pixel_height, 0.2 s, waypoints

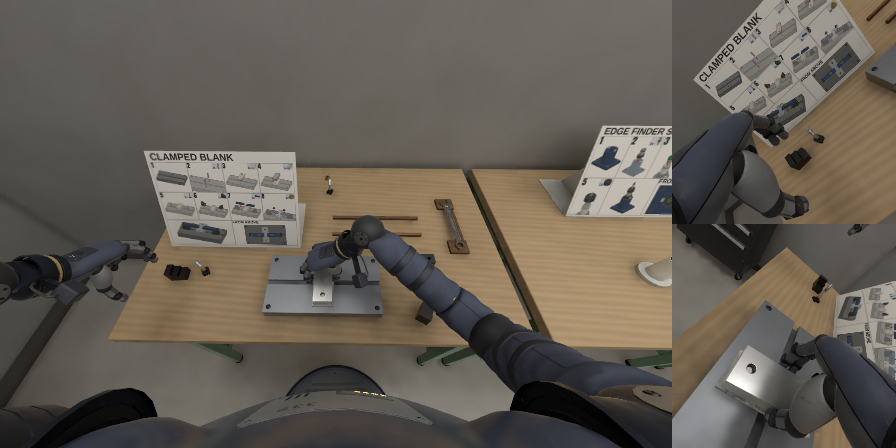R -37 622 275, 0 100 -3, -100 0 1, 45, tips 14 16 124, 24 75 126, 7 76 125, -10 43 56, -22 41 51. L -434 489 221, -1 100 1, -16 1 -99, 75, tips 15 -2 124, 24 -91 125, 7 -91 125, -10 -41 66, -22 -39 60. Base. Camera 683, 0 80 59, 100 0 0

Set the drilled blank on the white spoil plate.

R321277061502500500501t500498500i500502500m500502500r500500500l501499501 L135275194500501500500t500500500i500500500m500500500r500500500l501500499 B500500500
